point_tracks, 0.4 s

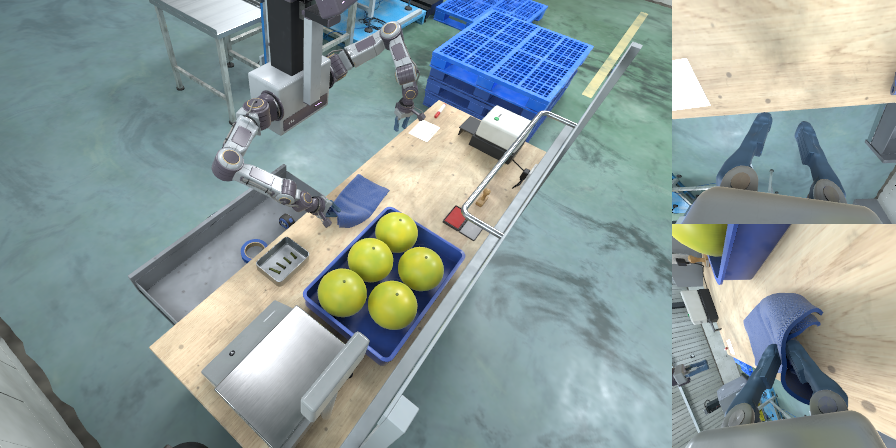R -1 -47 1441, 67 18 72, -49 83 25, 4. L 280 -423 1645, -7 62 78, -86 37 -37, 27. Base. Camera 2069, 7 -61 -79
0: (312.4, 203.9, 1.354)
1: (336.3, 208.1, 1.438)
2: (333.2, 213.3, 1.443)
10: (405.6, 101.5, 1.551)
11: (395.2, 127.0, 1.637)
12: (403.8, 124.0, 1.654)
base: (0.000, 0.000, 0.000)

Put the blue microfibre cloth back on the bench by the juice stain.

0: (307.3, 207.0, 1.368)
1: (327.9, 210.1, 1.463)
2: (325.3, 214.5, 1.467)
10: (405.6, 101.6, 1.551)
11: (395.2, 127.0, 1.637)
12: (403.7, 124.1, 1.654)
